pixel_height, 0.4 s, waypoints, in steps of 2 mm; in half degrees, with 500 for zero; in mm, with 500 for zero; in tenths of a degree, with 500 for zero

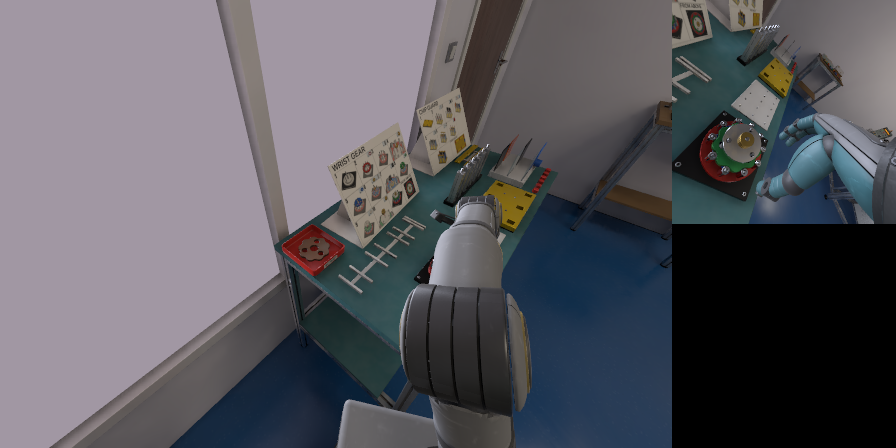R 331 497 428, 0 100 0, 82 0 57, 61, tips 13 2 104, 20 76 105, 5 76 105. Base. Camera 1481, 0 68 73, 100 0 0

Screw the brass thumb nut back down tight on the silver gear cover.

done
